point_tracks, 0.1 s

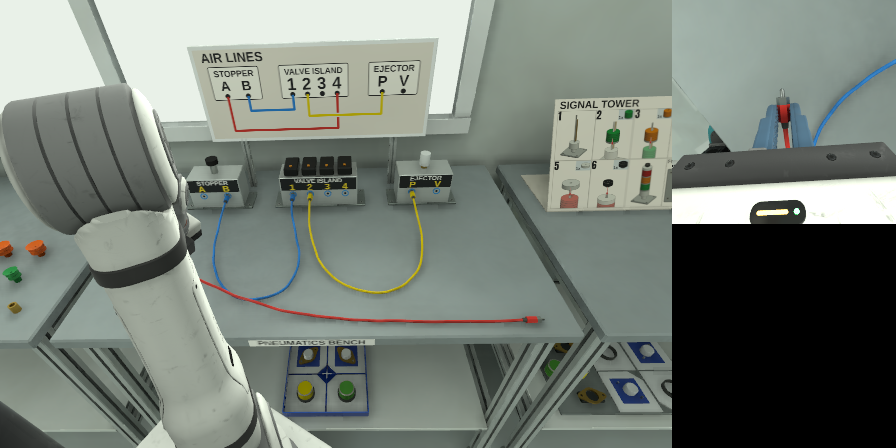R -348 91 792, -22 64 73, 50 -57 65, 13. Base. Camera 648, -4 -77 -64
0: (169.9, 230.2, 0.704)
1: (170.0, 269.8, 0.781)
2: (182.0, 259.9, 0.803)
base: (0.000, 0.000, 0.000)

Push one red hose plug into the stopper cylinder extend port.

0: (170.4, 219.5, 0.727)
1: (174.4, 255.0, 0.813)
2: (182.3, 249.9, 0.825)
